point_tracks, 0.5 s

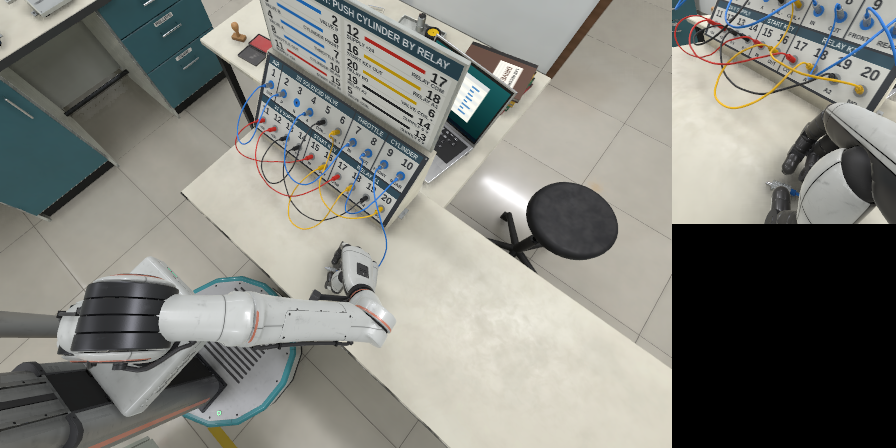R -12 132 888, -40 23 89, 29 -88 36, 7, tips 24 46 155, 25 88 157, 9 62 105, -14 57 93, -30 56 84. Base. Camera 892, -5 -35 -93
0: (349.1, 263.5, 0.782)
1: (329.6, 272.6, 0.883)
2: (332.4, 263.9, 0.893)
3: (0.024, 0.046, 0.155)
4: (0.025, 0.088, 0.157)
5: (0.009, 0.062, 0.105)
6: (-0.014, 0.057, 0.093)
7: (-0.030, 0.056, 0.084)
base: (0.000, 0.000, 0.000)

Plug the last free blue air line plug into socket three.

0: (349.3, 265.8, 0.789)
1: (330.2, 274.0, 0.891)
2: (333.1, 265.5, 0.901)
3: (0.025, 0.046, 0.155)
4: (0.024, 0.088, 0.157)
